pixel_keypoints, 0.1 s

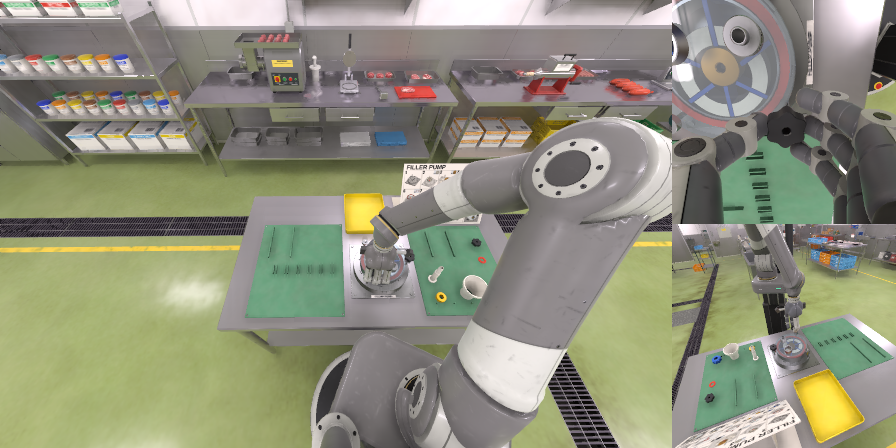R 143 172 828, 0 61 79, -10 79 -60, 31, tips 0 -26 175, 30 20 177, 0 28 179, -30 18 176. Base. Camera 911, 0 -60 -80

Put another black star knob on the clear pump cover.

R538546512533563506533577516t500509497i500500500m500487496r500500500 B500500500
